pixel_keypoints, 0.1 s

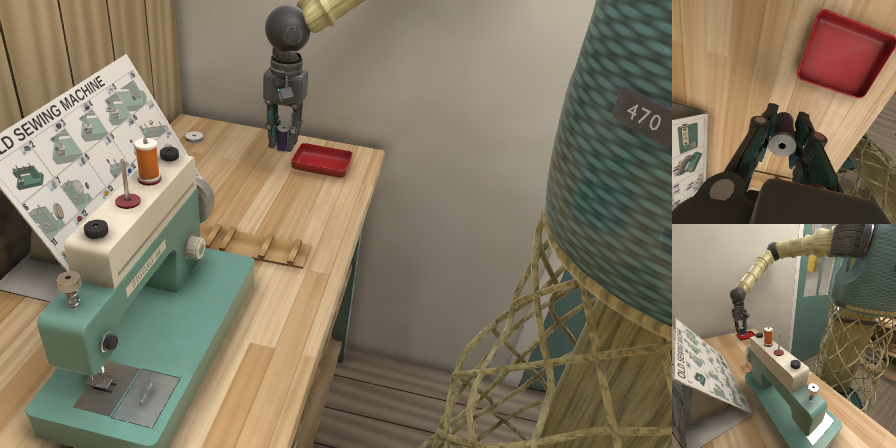R -112 -185 1256, -9 81 58, 97 19 -12, 26. Base. Camera 694, 9 -81 -58

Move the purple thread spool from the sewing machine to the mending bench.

R450306514439381513456386514 B500500500
